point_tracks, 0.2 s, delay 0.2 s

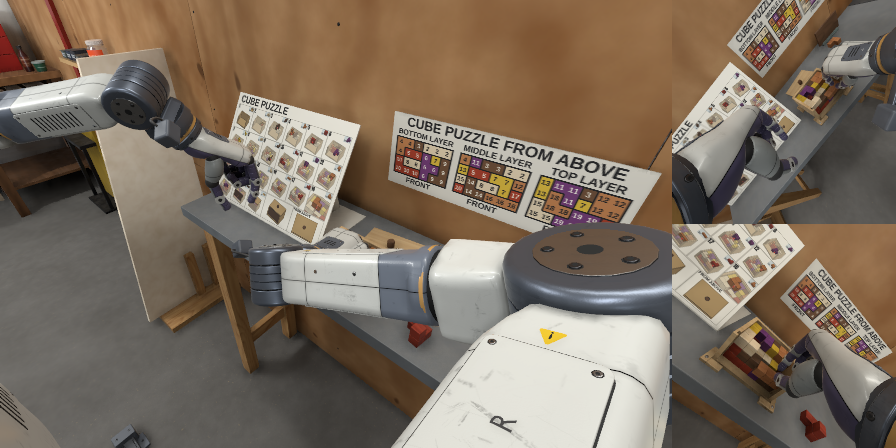R 20 84 626, 30 55 78, 47 -79 38, 0, tips 15 37 124, 16 56 125, 6 43 74, -10 40 66, -21 39 59. L -178 -44 612, 1 81 58, -87 29 -40, 17, tips 15 -24 125, 16 -69 125, 6 -44 74, -10 -40 66, -21 -39 60. Camera 516, 0 -81 -59
0: (325.2, 234.1, 0.532)
1: (343.3, 272.5, 0.622)
2: (348.2, 263.4, 0.630)
3: (0.015, 0.037, 0.124)
4: (0.016, 0.056, 0.125)
5: (0.006, 0.043, 0.074)
6: (-0.010, 0.040, 0.066)
7: (-0.021, 0.039, 0.059)
10: (224.8, 135.5, 0.542)
11: (227.6, 201.5, 0.605)
12: (247.7, 196.1, 0.620)
13: (0.015, -0.024, 0.125)
14: (0.016, -0.069, 0.125)
15: (0.006, -0.044, 0.074)
16: (-0.010, -0.040, 0.066)
17: (-0.021, -0.039, 0.060)

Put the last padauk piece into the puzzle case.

0: (307.8, 274.6, 0.533)
1: (339.0, 289.0, 0.634)
2: (341.7, 278.7, 0.637)
3: (0.015, 0.042, 0.123)
4: (0.017, 0.051, 0.124)
5: (0.006, 0.043, 0.070)
6: (-0.010, 0.040, 0.063)
7: (-0.021, 0.039, 0.056)
10: (224.9, 135.7, 0.542)
11: (227.6, 201.7, 0.605)
12: (247.8, 196.3, 0.620)
13: (0.016, -0.024, 0.125)
14: (0.015, -0.069, 0.125)
17: (-0.022, -0.039, 0.059)
